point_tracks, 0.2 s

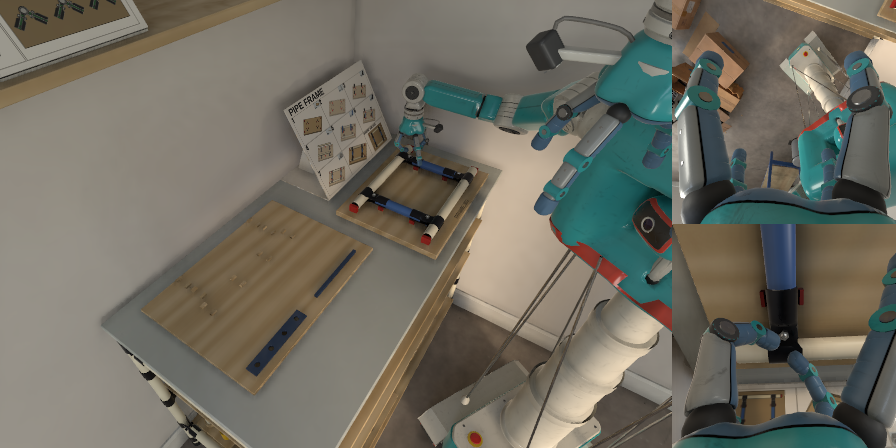R 247 -241 1316, 6 74 67, -99 14 -7, 15, tips 0 -14 111, 96 0 109, 0 14 111, -96 0 109. L 246 -41 366, 0 72 70, -45 -62 64, 126, tips 0 73 123, 73 0 123, 0 -73 123, -73 0 123. Base. Camera 1616, 0 -72 -70
0: (412.3, 116.4, 1.236)
1: (414.9, 149.2, 1.317)
2: (404.5, 150.6, 1.314)
3: (0.000, -0.014, 0.111)
4: (0.096, 0.000, 0.109)
5: (0.000, 0.014, 0.111)
6: (-0.096, 0.000, 0.109)
10: (682.1, 43.7, 0.283)
11: (540.6, 139.3, 0.413)
12: (683.1, 228.2, 0.320)
13: (0.000, 0.073, 0.123)
14: (0.073, 0.000, 0.123)
15: (0.000, -0.073, 0.123)
16: (-0.073, 0.000, 0.123)
base: (0.000, 0.000, 0.000)

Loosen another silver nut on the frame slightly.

0: (412.0, 119.1, 1.242)
1: (414.4, 151.6, 1.323)
2: (404.1, 152.8, 1.321)
3: (0.000, -0.015, 0.111)
4: (0.096, 0.000, 0.108)
6: (-0.096, 0.000, 0.108)
10: (683.4, 43.5, 0.282)
11: (541.4, 139.2, 0.413)
12: (684.3, 228.1, 0.320)
